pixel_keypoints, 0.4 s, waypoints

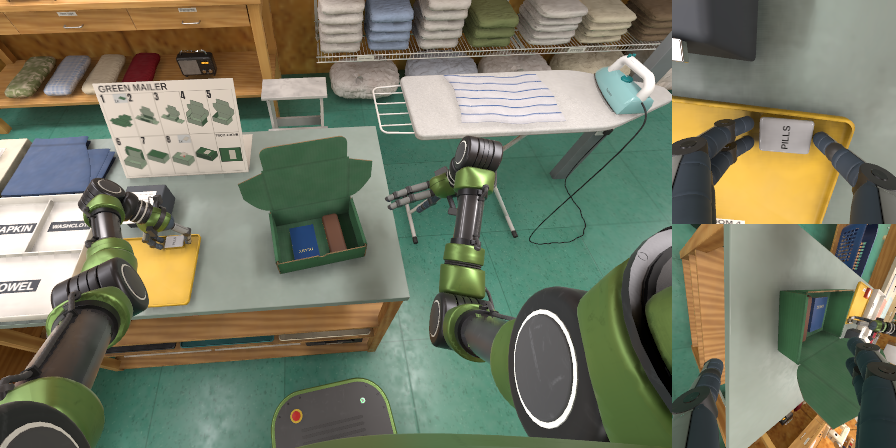R 193 -50 852, -69 39 61, -69 -9 -72, 126, tips 0 -75 146, 12 74 147, -12 74 147. L -486 52 943, -1 53 85, 99 -9 6, 63, tips 0 40 146, 12 -40 147, -12 -39 147. Base. Camera 849, 0 -53 -85

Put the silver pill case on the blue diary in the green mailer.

R610440500t500500500i500500500m500500500 L318492498347523499329525500t500479496i500517498m500517497 B500500500
